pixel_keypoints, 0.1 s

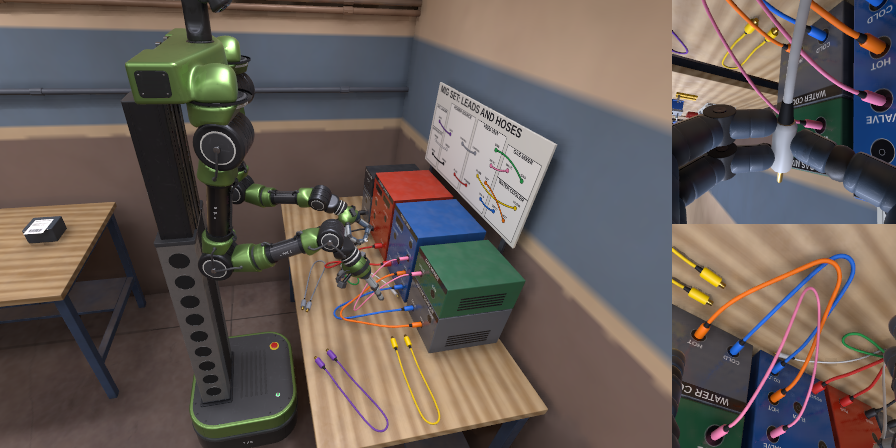R 75 200 1134, 13 65 75, -84 -34 43, 126, tips 0 -75 146, 12 74 147, -12 74 147. L 105 70 1327, 49 85 -16, 77 -34 55, 8, tips 0 13 129, 12 -13 131, -12 -12 130. Base. Camera 1061, 4 -83 -56

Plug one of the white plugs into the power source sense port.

R519560500t500500500i500500500m500500500 L508473478529509472526512475t500496498i500503498m500502499 B500500500
